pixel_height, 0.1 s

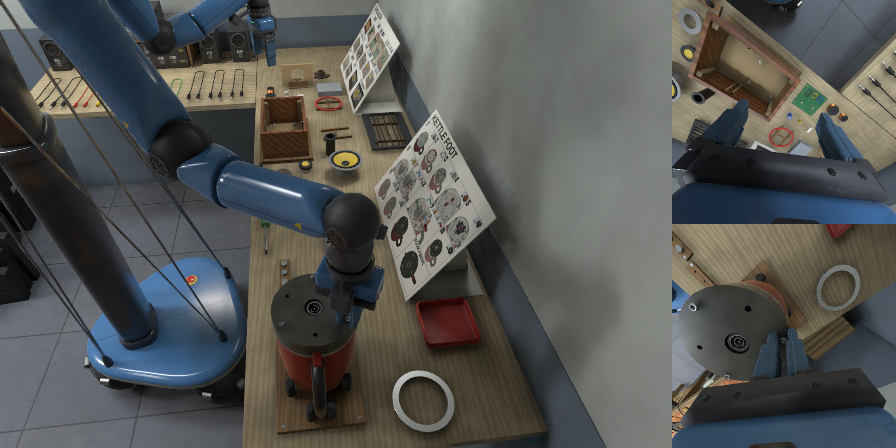R 21 609 392, 0 100 0, 94 0 -35, 14. L -230 570 1340, 0 100 0, -52 0 85, 94. Base. Camera 841, 0 70 71, 100 0 0

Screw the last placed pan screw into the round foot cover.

R347316232500442500501 L264055270 B500500500
